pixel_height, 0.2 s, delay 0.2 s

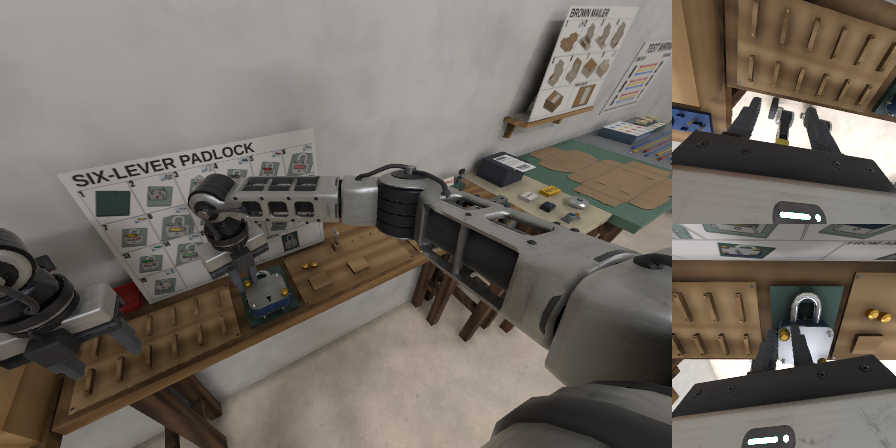R -187 431 329, 0 100 0, 75 0 67, 20. L -345 396 164, 0 100 0, 88 0 48, 61. Base. Camera 488, 0 64 77, 100 0 0

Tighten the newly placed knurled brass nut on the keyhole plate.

R246280057500488500488 L105356092 B500500500
